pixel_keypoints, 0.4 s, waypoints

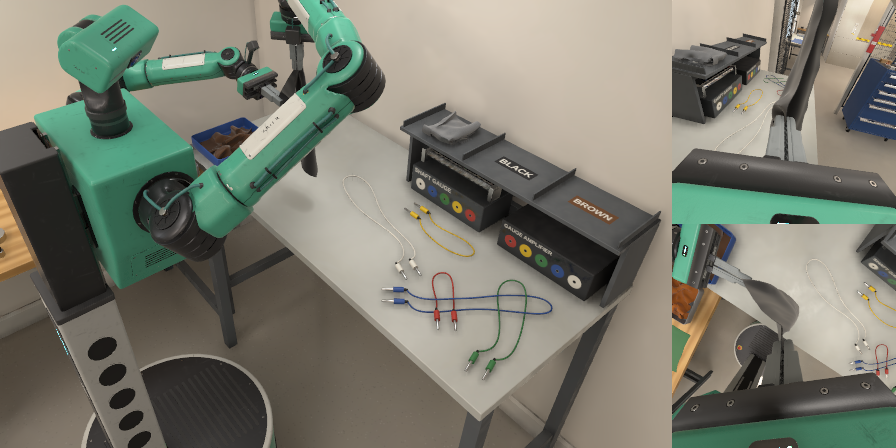R -93 -388 1410, -1 67 74, 99 10 -8, 2. L -154 -340 1605, 70 60 -38, -69 46 -55, 2. Base. Camera 1891, 0 -77 -64

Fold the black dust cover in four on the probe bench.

R457204511454273509460272512 L407255493430302505434300502 B500500500
